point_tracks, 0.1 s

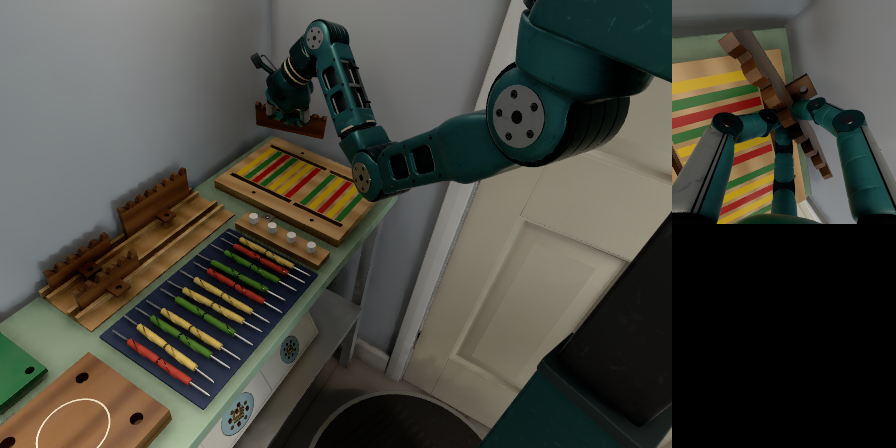R -104 -239 1027, -9 31 95, 94 -29 18, 3, tips 0 -6 150, 15 9 153, -6 3 149. Base. Camera 653, 10 -73 -67
0: (288.8, 85.9, 0.913)
1: (284.3, 118.8, 1.024)
2: (294.1, 116.3, 1.029)
3: (0.000, -0.006, 0.150)
4: (0.015, 0.009, 0.153)
5: (-0.006, 0.003, 0.149)
base: (0.000, 0.000, 0.000)

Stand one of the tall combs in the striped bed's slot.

0: (295.4, 79.2, 0.926)
1: (285.9, 120.1, 1.027)
2: (303.6, 119.4, 1.032)
3: (0.000, 0.014, 0.136)
4: (-0.018, -0.010, 0.127)
5: (0.018, -0.010, 0.129)
